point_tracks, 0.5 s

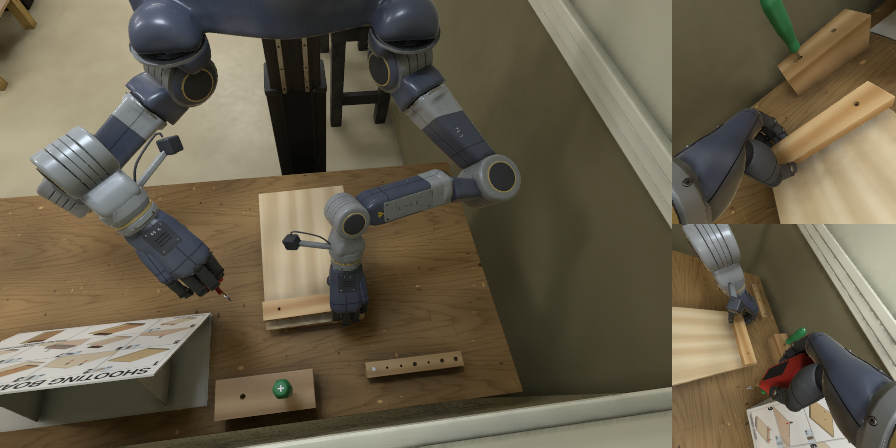R -223 73 583, -2 46 89, 79 55 -27, 35, tips 16 21 124, 19 72 126, 3 70 126, -12 68 122, -28 65 110. L 1 171 760, -7 39 92, -11 -92 38, 33, tips 14 -22 124, 20 -70 125, 3 -70 125, -14 -70 121, -27 -66 109. Base. Camera 819, 2 -46 -89
0: (175.3, 235.8, 0.476)
1: (191.8, 256.7, 0.590)
2: (214.2, 275.9, 0.575)
3: (0.016, 0.021, 0.124)
4: (0.019, 0.072, 0.126)
5: (0.003, 0.070, 0.126)
6: (-0.012, 0.068, 0.122)
7: (-0.028, 0.065, 0.110)
10: (340.2, 289.1, 0.650)
11: (334.2, 288.6, 0.770)
12: (336.8, 313.0, 0.750)
13: (0.014, -0.022, 0.124)
14: (0.020, -0.070, 0.125)
15: (0.003, -0.070, 0.125)
16: (-0.014, -0.070, 0.121)
17: (-0.027, -0.066, 0.109)
base: (0.000, 0.000, 0.000)

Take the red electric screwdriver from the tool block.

0: (175.1, 235.4, 0.475)
1: (194.6, 258.9, 0.587)
2: (211.0, 273.0, 0.576)
3: (0.016, 0.066, 0.104)
4: (0.020, 0.043, 0.116)
5: (0.004, 0.054, 0.120)
6: (-0.012, 0.060, 0.119)
7: (-0.027, 0.065, 0.110)
10: (340.9, 299.0, 0.648)
11: (335.2, 300.3, 0.766)
12: (337.0, 318.1, 0.751)
13: (0.018, -0.066, 0.105)
14: (0.020, -0.043, 0.115)
15: (0.005, -0.055, 0.120)
16: (-0.013, -0.064, 0.120)
17: (-0.028, -0.066, 0.109)
